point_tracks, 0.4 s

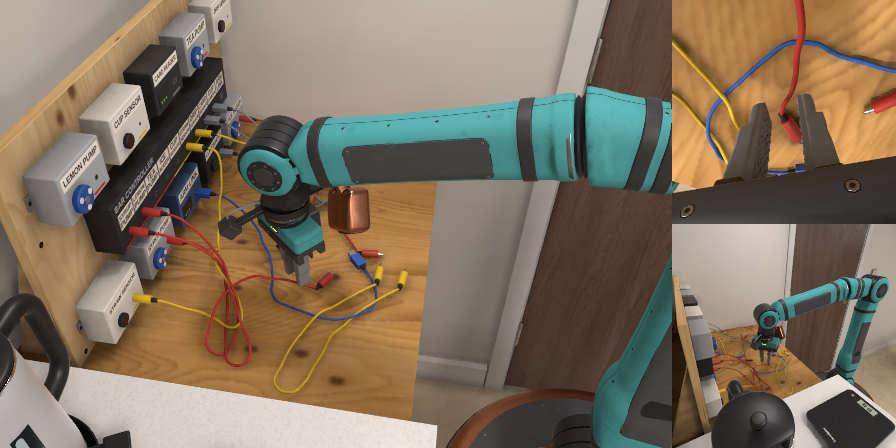R -60 73 970, 7 72 69, -59 -52 62, 22. Camera 738, -1 -76 -65
0: (286.3, 213.5, 0.888)
1: (303.8, 278.3, 0.957)
2: (288.7, 262.8, 0.983)

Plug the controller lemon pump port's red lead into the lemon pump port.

0: (277.1, 227.5, 0.879)
1: (312.0, 277.3, 0.961)
2: (294.4, 263.1, 0.985)
